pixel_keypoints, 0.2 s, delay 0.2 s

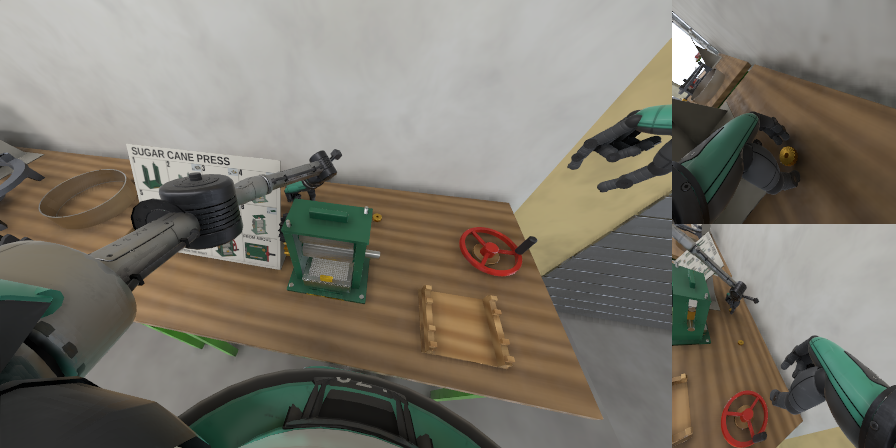R 418 -83 364, -17 52 84, -54 -76 36, 21, tips 15 22 125, 15 73 126, 6 44 74, -10 40 66, -22 39 59. L -114 -78 785, 1 64 77, 86 38 -33, 50, tips 15 -14 124, 24 -79 126, 7 -79 126, -10 -40 66, -21 -39 59. Base. Head 10 48. Camera 575, -1 -64 -77

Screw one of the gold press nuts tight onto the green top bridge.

R863315499769438497742409502t500500500i500500500m500500500r500500500l501500499 L462425503474471506460462501t500498500i500502500m500502500r500500500l500500500 B500500500
